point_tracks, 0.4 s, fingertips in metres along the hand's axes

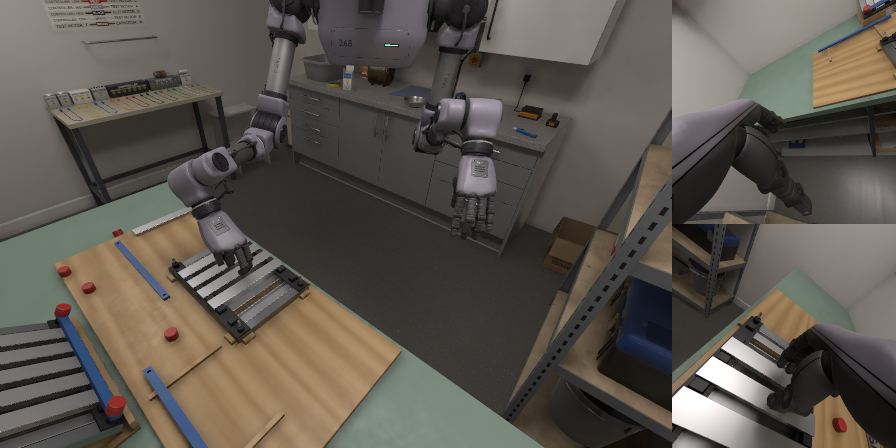R -236 96 786, 0 81 59, 73 40 -56, 37, tips 15 18 125, 23 71 126, 5 70 125, -12 42 59, -27 39 54. L 274 -15 735, -2 80 60, 20 -58 79, 96, tips 15 12 123, 26 -105 124, 5 -106 125, -16 -106 122, -40 -102 103. Base. Camera 634, 2 -80 -60
0: (227.8, 222.7, 0.715)
1: (231.2, 257.2, 0.802)
2: (244.4, 268.4, 0.770)
3 thumb: (0.015, 0.018, 0.125)
4 index: (0.023, 0.071, 0.126)
5 middle: (0.005, 0.070, 0.125)
6 ring: (-0.012, 0.042, 0.059)
7 little: (-0.027, 0.039, 0.054)
10: (470.1, 168.5, 0.663)
11: (453.7, 202.7, 0.781)
12: (458.6, 231.7, 0.689)
13 thumb: (0.015, 0.012, 0.123)
14 index: (0.026, -0.105, 0.124)
15 middle: (0.005, -0.106, 0.125)
16 ring: (-0.016, -0.106, 0.122)
17 little: (-0.040, -0.102, 0.103)
base: (0.000, 0.000, 0.000)

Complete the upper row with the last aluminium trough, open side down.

0: (204.0, 205.5, 0.766)
1: (210.0, 240.0, 0.851)
2: (221.0, 249.1, 0.822)
3 thumb: (0.015, 0.023, 0.124)
4 index: (0.023, 0.071, 0.125)
6 ring: (-0.012, 0.040, 0.065)
7 little: (-0.027, 0.037, 0.059)
10: (469.8, 168.5, 0.664)
11: (453.5, 202.6, 0.781)
12: (458.4, 231.6, 0.690)
